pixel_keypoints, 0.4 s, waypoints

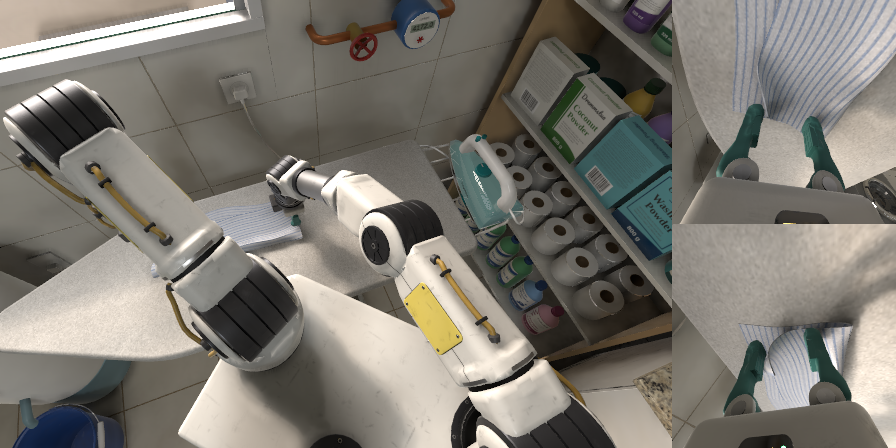R -108 -33 889, -6 32 95, 33 90 -29, 44. L -418 45 846, 0 47 88, 33 83 -45, 44. Camera 1682, 0 -47 -88

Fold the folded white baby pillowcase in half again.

R453422431451439440459475441 L282465431313525439310490441
